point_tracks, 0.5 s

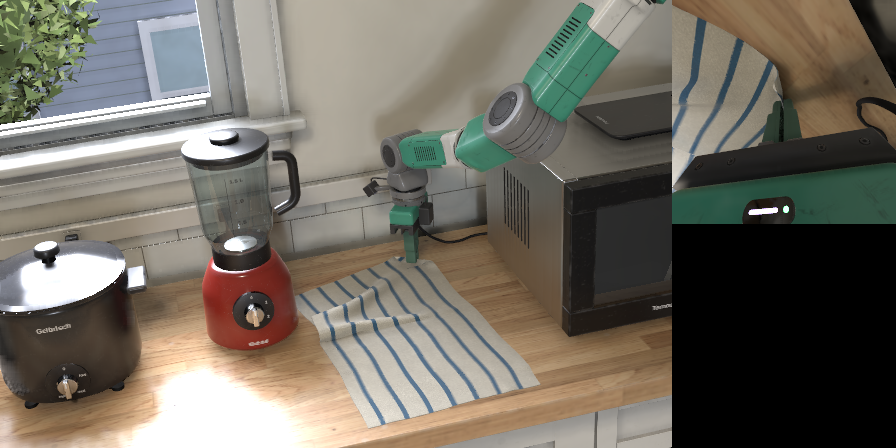R 152 63 1870, 9 90 43, 35 -43 83, 2. Base. Camera 906, -9 -90 -43
0: (407.6, 199.7, 1.819)
1: (409.7, 257.0, 1.861)
2: (412.9, 251.8, 1.879)
base: (0.000, 0.000, 0.000)

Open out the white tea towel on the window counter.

0: (428.2, 197.6, 1.835)
1: (429.1, 254.4, 1.878)
2: (434.1, 248.9, 1.897)
